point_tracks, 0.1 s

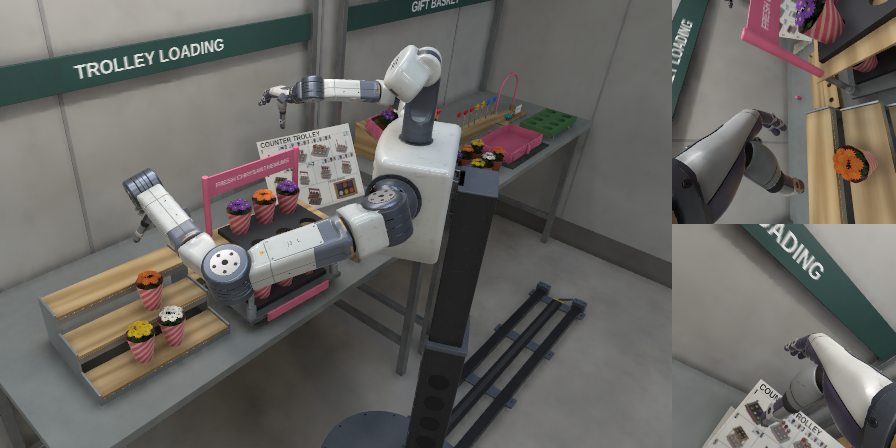R -216 -374 1899, -35 59 73, -62 -73 29, 96, tips 15 -12 123, 21 106 124, 4 106 125, -13 107 122, -28 104 102. L -489 10 1448, -47 70 53, -18 52 -84, 82, tips 14 2 124, 23 -95 126, 6 -95 125, -10 -40 66, -21 -39 60. Base. Camera 1132, 6 -85 -53
0: (281.2, 85.6, 1.812)
1: (281.4, 124.4, 1.882)
2: (261.2, 101.5, 1.916)
3: (0.015, -0.012, 0.123)
4: (0.021, 0.106, 0.124)
5: (0.004, 0.106, 0.125)
6: (-0.013, 0.107, 0.122)
7: (-0.028, 0.104, 0.102)
10: (159.8, 192.7, 1.383)
11: (136.5, 237.3, 1.405)
12: (154.8, 216.7, 1.490)
13: (0.014, 0.002, 0.124)
14: (0.023, -0.095, 0.126)
15: (0.006, -0.095, 0.125)
16: (-0.010, -0.040, 0.066)
17: (-0.021, -0.039, 0.060)
base: (0.000, 0.000, 0.000)

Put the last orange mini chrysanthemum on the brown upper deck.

0: (281.6, 85.6, 1.813)
1: (281.7, 124.3, 1.883)
2: (261.6, 101.4, 1.917)
10: (160.2, 192.2, 1.385)
11: (136.9, 236.8, 1.406)
12: (155.2, 216.4, 1.491)
13: (0.014, 0.003, 0.124)
17: (-0.021, -0.039, 0.059)
base: (0.000, -0.001, 0.047)
